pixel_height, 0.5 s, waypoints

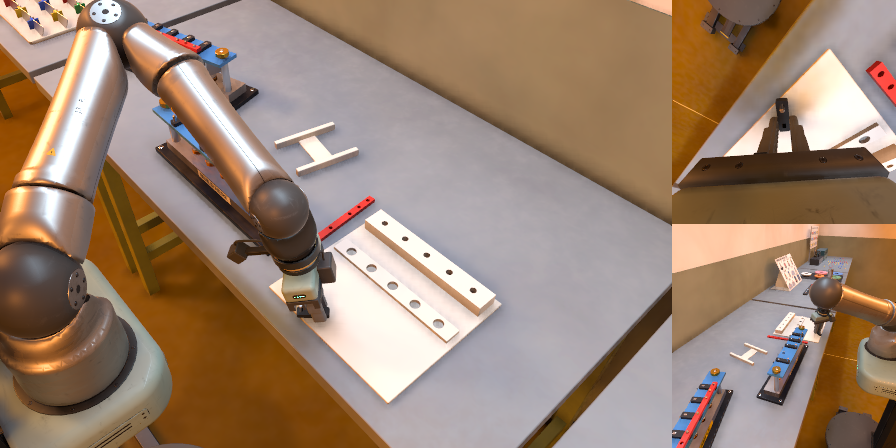R -30 761 552, 21 98 -1, 3 0 100, 16. Camera 782, 0 72 70, 100 1 0

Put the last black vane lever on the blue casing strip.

R318300042500500500484
